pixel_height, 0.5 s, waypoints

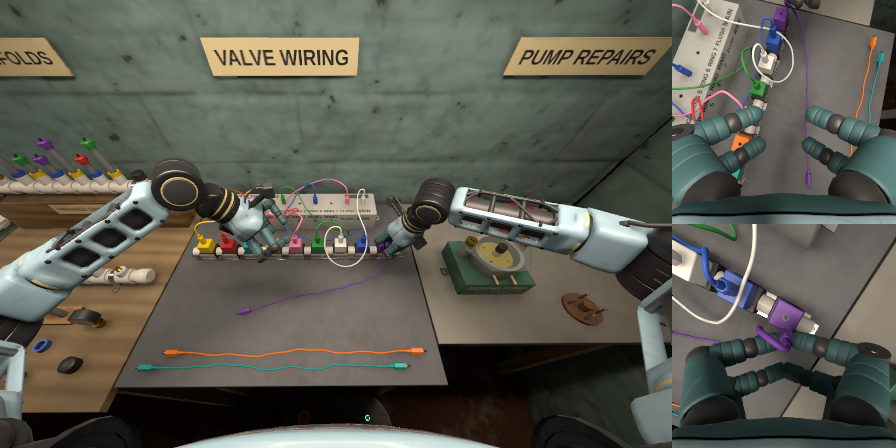R 157 504 363, -12 96 23, 88 -1 48, 5, tips 19 -9 106, 19 13 108, -19 4 109, -19 -4 109. L -117 398 308, 56 81 16, 26 1 -96, 37, tips 19 27 111, 19 -27 111, -19 -26 111, -19 27 111. Base. Head 0 49. Camera 588, 0 75 66, 100 0 0

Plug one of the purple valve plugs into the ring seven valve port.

R390242081500497499495t500515487i500478476m500476471r500524470 L283236190500500500501t500501500i500500500m500500500r500500500 B500500500
